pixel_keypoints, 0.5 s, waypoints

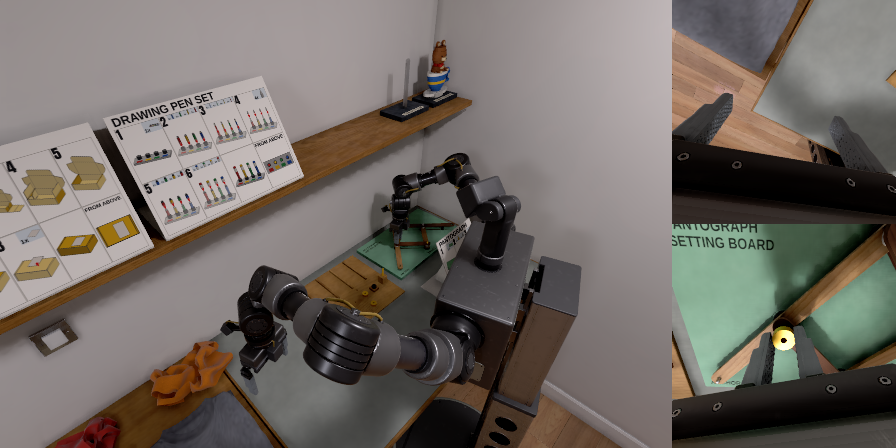R 288 71 1780, 4 80 59, 51 -52 68, 23. L -164 356 943, 4 80 59, 49 -53 69, 110. Base. Camera 1201, -4 -80 -59

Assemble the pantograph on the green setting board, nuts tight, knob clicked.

R562491501560524506561520497 L425669500448685500416747500 B500500500
